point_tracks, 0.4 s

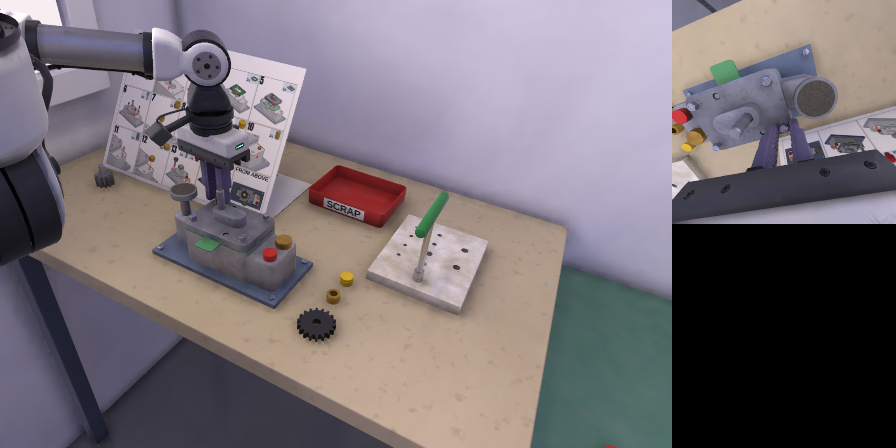R -199 -50 766, -7 81 58, -84 -36 41, 17. Base. Camera 517, 7 -81 -58
0: (210.5, 126.7, 0.697)
1: (225.1, 197.1, 0.759)
2: (209.0, 189.8, 0.774)
base: (0.000, 0.000, 0.000)

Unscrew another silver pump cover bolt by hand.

0: (210.7, 126.4, 0.696)
1: (223.3, 196.0, 0.760)
2: (211.1, 190.5, 0.771)
